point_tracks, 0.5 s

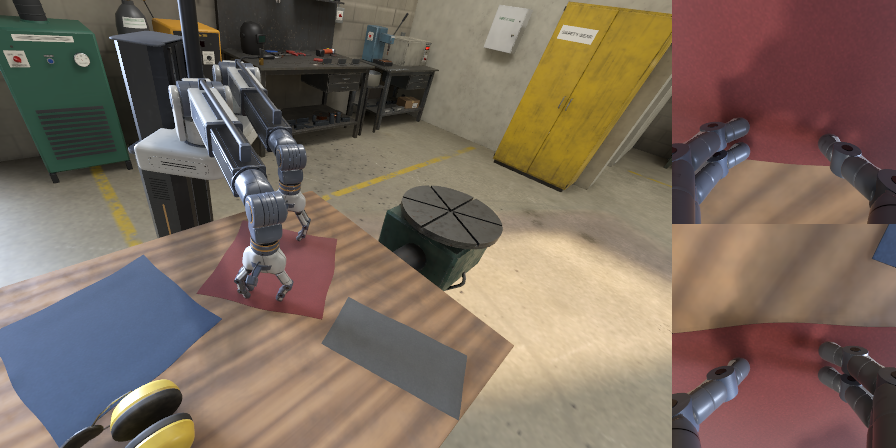R -172 165 735, -15 79 60, -98 -20 1, 58, tips 0 -38 146, 12 37 147, -12 37 147. L -146 24 928, -13 80 59, -98 -18 3, 57, tips 0 38 145, 12 -37 147, -12 -37 146. Camera 609, 14 -79 -60
0: (263.9, 255.3, 0.663)
1: (278.9, 294.8, 0.734)
2: (247.2, 288.4, 0.735)
3: (0.000, -0.038, 0.146)
4: (0.012, 0.037, 0.147)
5: (-0.012, 0.037, 0.147)
10: (288.3, 197.4, 0.857)
11: (274.3, 228.5, 0.929)
12: (299.3, 233.2, 0.927)
13: (0.000, 0.038, 0.145)
14: (0.012, -0.037, 0.147)
15: (-0.012, -0.037, 0.146)

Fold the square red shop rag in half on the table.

0: (263.9, 256.6, 0.665)
1: (275.9, 295.3, 0.736)
2: (250.3, 290.1, 0.737)
3: (0.000, -0.030, 0.146)
4: (0.012, 0.029, 0.146)
5: (-0.012, 0.029, 0.147)
10: (288.2, 199.0, 0.860)
11: (276.7, 230.3, 0.932)
12: (297.0, 234.1, 0.930)
13: (0.000, 0.030, 0.145)
14: (0.012, -0.029, 0.147)
15: (-0.012, -0.029, 0.146)
